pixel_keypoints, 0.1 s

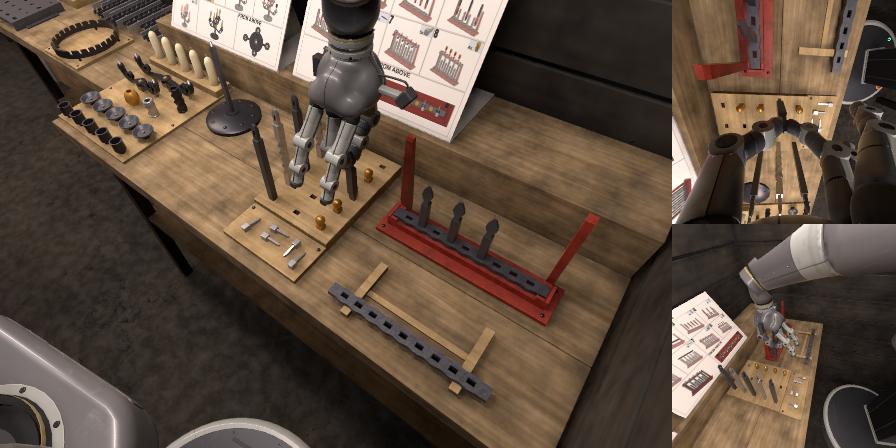R 22 -117 687, 2 65 76, -63 60 -50, 0, tips 0 -12 175, 30 95 177, 0 10 177, -30 96 176. Base. Camera 668, -6 -61 -79

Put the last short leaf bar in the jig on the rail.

R533325449533418455526428454t500521488i500500500m500466480r500500500 B500500500
